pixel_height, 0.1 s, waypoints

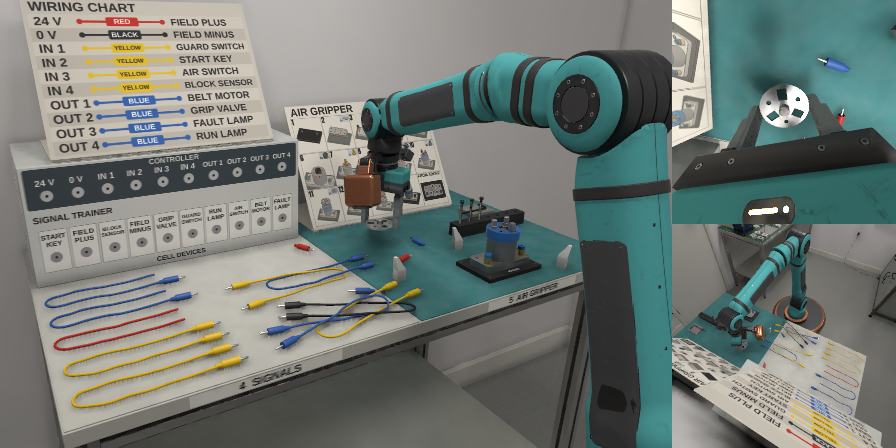R 107 434 1189, 0 100 1, 87 0 -49, 64. Base. Camera 485, 1 35 94, 100 -2 0

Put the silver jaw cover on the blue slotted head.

R405202101499500500490 B500499500
